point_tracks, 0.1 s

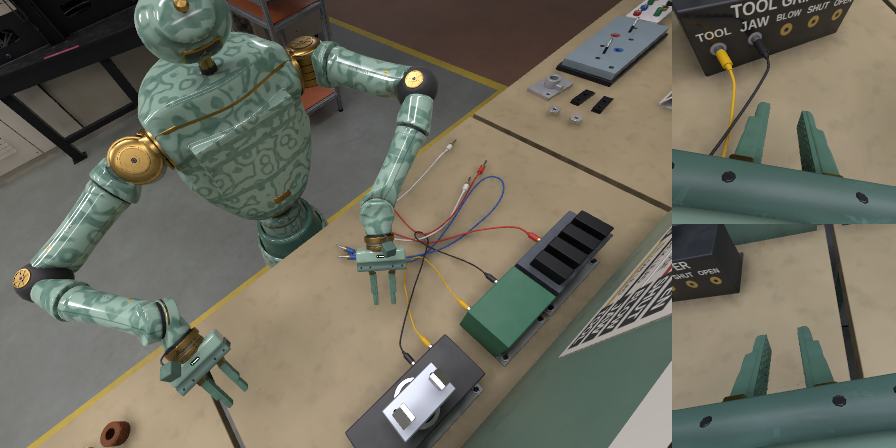R -203 338 601, 65 74 16, -69 66 -30, 28. L 115 176 708, 10 99 8, -98 9 15, 28. Base. Camera 1596, -17 -54 -82
0: (190.5, 351.1, 0.582)
1: (243.1, 381.7, 0.608)
2: (224.5, 401.4, 0.594)
10: (379.0, 247.6, 0.698)
11: (373.2, 298.0, 0.712)
12: (393.9, 297.0, 0.704)
base: (0.000, 0.000, 0.000)

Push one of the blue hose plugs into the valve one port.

0: (190.4, 351.0, 0.582)
1: (243.0, 381.7, 0.608)
2: (224.3, 401.4, 0.594)
10: (383.9, 237.5, 0.710)
11: (371.7, 285.4, 0.730)
12: (391.8, 287.5, 0.718)
